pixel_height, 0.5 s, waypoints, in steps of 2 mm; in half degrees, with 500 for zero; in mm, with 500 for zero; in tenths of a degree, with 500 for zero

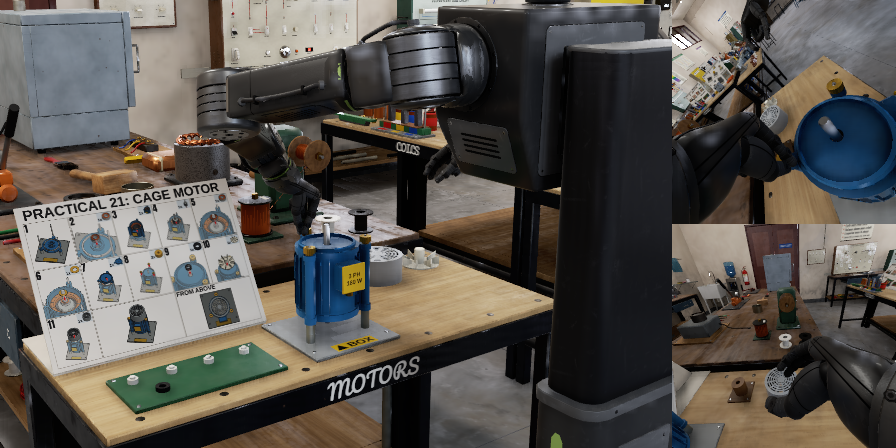R 200 388 1746, -68 71 -19, -28 -1 96, 35, tips 13 15 104, 20 63 105, 5 63 105, -8 34 56, -18 33 50. L -61 461 1604, 0 100 -1, -68 -1 -73, 0, tips 5 -34 103, 17 -33 102, 5 -38 60, -8 -33 54, -18 -33 48. Base. Camera 1412, 0 27 96, 100 1 0

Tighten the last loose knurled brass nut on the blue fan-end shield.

R433175511500500500501t500500500i501500500m500499500r500500500l501500499 L305228475500499500509t504510502i501479505m500500500r500500499l500500501 B500500500
